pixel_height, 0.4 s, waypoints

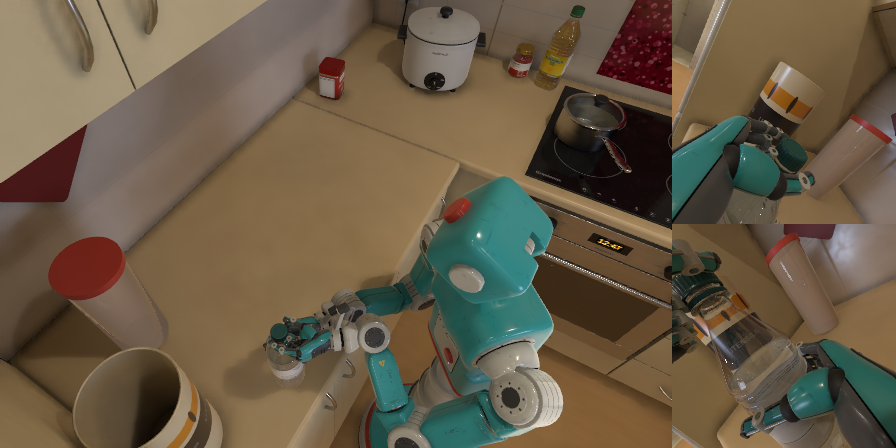R -98 820 315, -37 0 -93, -93 0 37, 63, tips 10 -10 80, 14 71 82, 3 67 83, -8 66 80, -19 67 68. L -97 722 314, -88 0 47, 47 0 88, 24, tips 10 -7 82, 10 -53 83, 4 -28 48, -6 -27 44, -14 -25 39. Camera 933, 0 79 61, 100 0 0

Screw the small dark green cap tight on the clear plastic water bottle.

R284352113500500500455t502545498i499475503m500488500r500493501l500496501 L279331212500500500493t500494500i500501500m500500501r500501499l500500499
